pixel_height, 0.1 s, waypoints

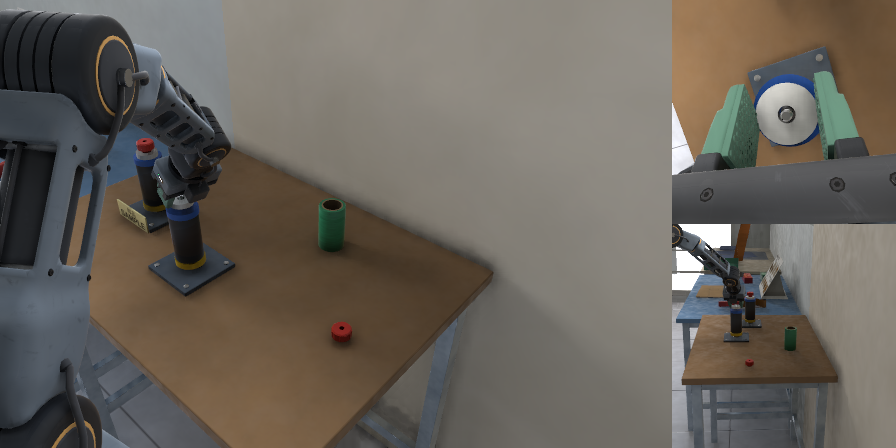R -267 487 800, -40 79 47, 76 0 65, 42. Base. Camera 662, 2 57 82, 100 -3 0

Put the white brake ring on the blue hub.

R179195165500500500490 B501500500
